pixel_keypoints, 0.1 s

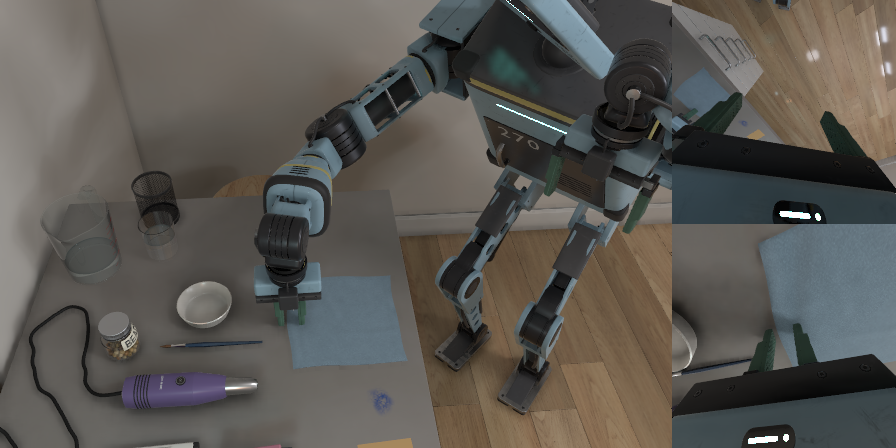R -81 169 1121, 1 72 69, 100 -6 5, 26. L 365 -28 891, 0 72 69, 75 46 -47, 110. Camera 917, 0 -72 -69

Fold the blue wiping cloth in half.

R451574503442641503467638503 L776368500
